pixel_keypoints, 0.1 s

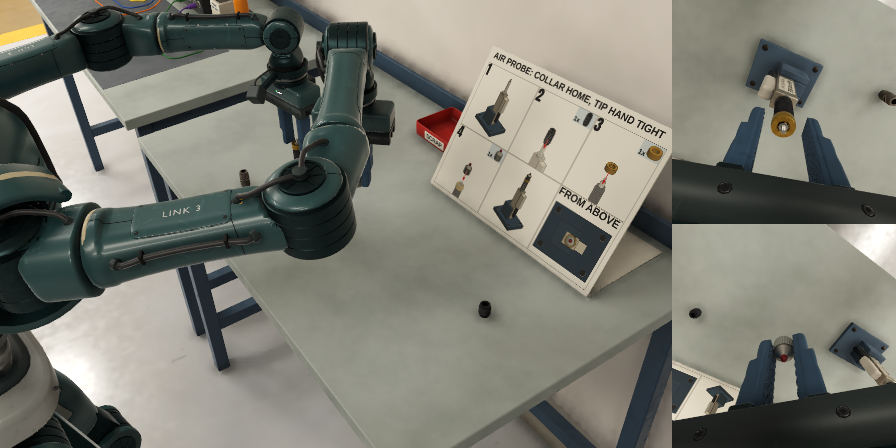R 32 -72 1035, 7 78 62, -97 -10 23, 18. L -71 -150 1242, 7 78 62, -65 -44 62, 37. Base. Camera 850, -7 -78 -62

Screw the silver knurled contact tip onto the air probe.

R516323500526428502514427498 L453282498
